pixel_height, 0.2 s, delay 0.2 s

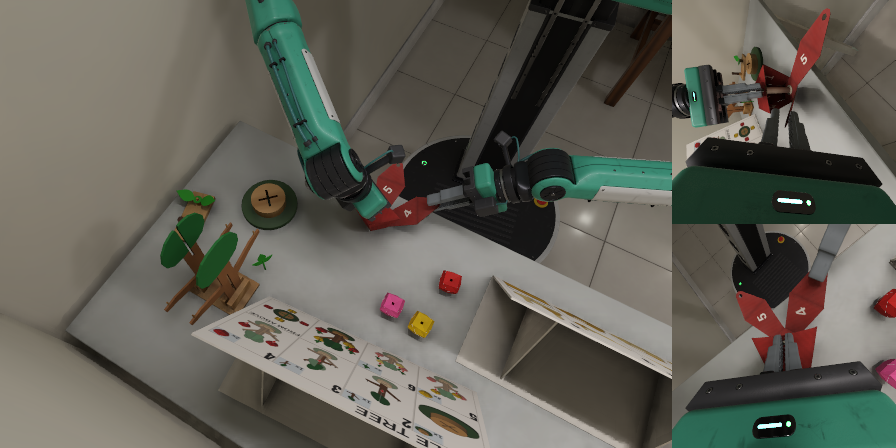R 90 801 460, 43 87 26, 52 0 -86, 5. L 201 799 453, -84 55 4, 54 84 -3, 15. Base. Camera 888, 1 89 45, 100 -1 0

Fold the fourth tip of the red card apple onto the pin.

R378198086499500500495 L412192120500500501501 B500500500
